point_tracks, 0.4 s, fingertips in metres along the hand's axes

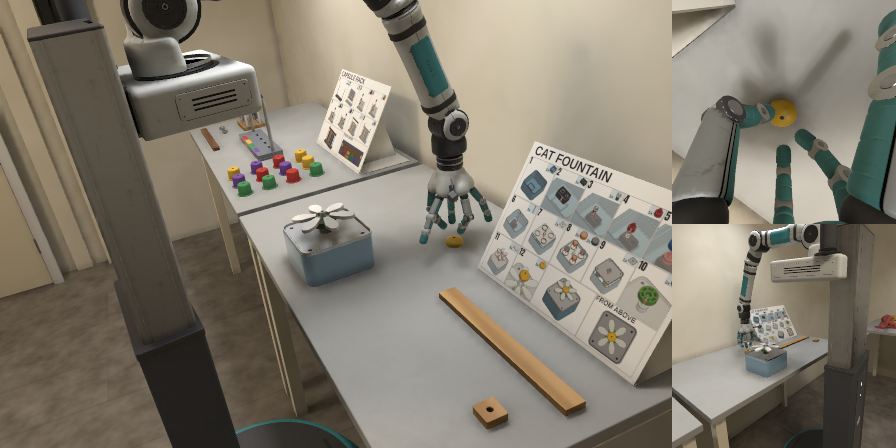R 280 0 1311, 13 88 45, -47 -34 81, 36, tips 0 -29 147, 112 -36 130, 12 17 147, -17 23 147, -86 -28 147. Base. Camera 686, -14 -88 -45
0: (449.5, 177.2, 1.257)
1: (459.1, 227.1, 1.288)
2: (444.1, 219.1, 1.334)
3 thumb: (0.000, -0.029, 0.147)
4 index: (0.112, -0.036, 0.130)
5 middle: (0.012, 0.017, 0.147)
6 ring: (-0.017, 0.023, 0.147)
7 little: (-0.086, -0.028, 0.147)
base: (0.000, 0.000, 0.000)

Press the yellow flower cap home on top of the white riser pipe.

0: (450.0, 181.2, 1.261)
1: (459.8, 230.8, 1.292)
2: (444.9, 222.7, 1.338)
7 little: (-0.086, -0.028, 0.146)
